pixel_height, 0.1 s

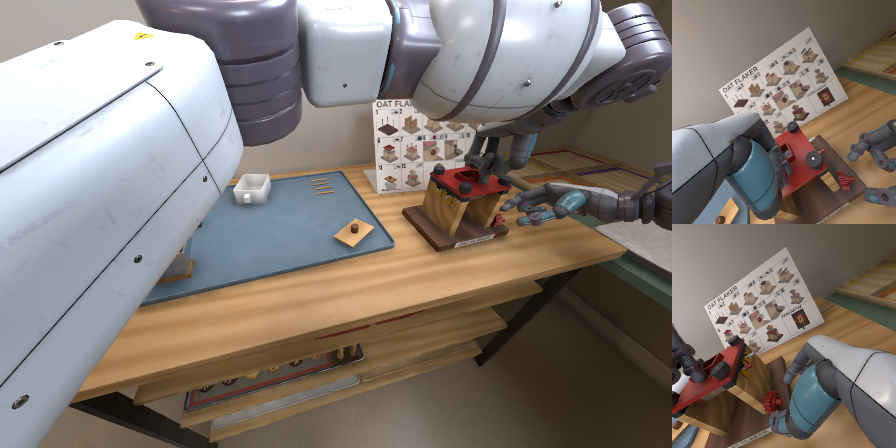R 461 336 466, -87 50 1, 9 14 99, 32, tips 21 22 153, 22 94 154, 8 54 93. L 338 236 466, 1 100 1, 23 0 -97, 0, tips 30 -54 100, 26 -60 154, 8 -54 93. Camera 400, 0 62 78, 100 0 0

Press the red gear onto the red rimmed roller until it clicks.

R513213062500500500498t500503500i500498500m500501499 L483177163t500499500i500501500m501500500
